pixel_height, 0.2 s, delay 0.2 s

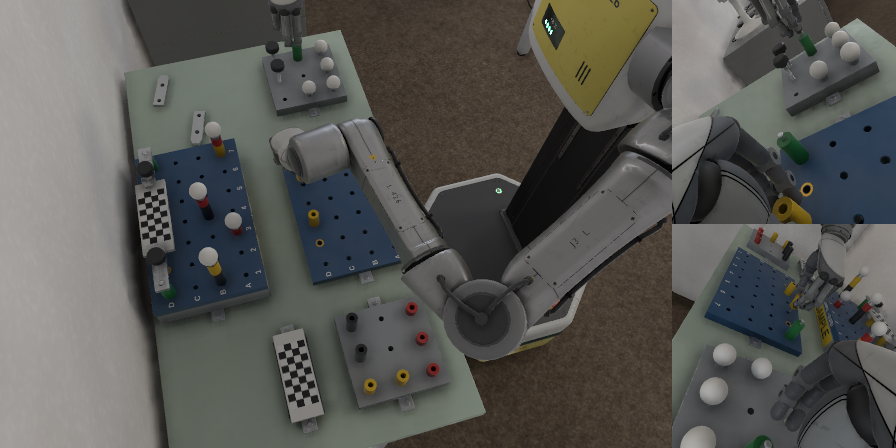R -90 848 909, 0 100 0, -8 0 -100, 33, tips 14 26 135, 25 75 136, 6 75 136, -11 43 71. L -71 883 573, 0 100 0, 50 0 -86, 12, tips 16 -35 134, 26 -64 136, 6 -63 135, -11 -45 64. Base. Camera 946, 0 89 46, 100 0 0

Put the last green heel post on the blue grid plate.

R295040073500500501488t501506500i500494500m500494500r500500500 L300173057500500500488t500494499i499505498m500502499r500500500 B500500500
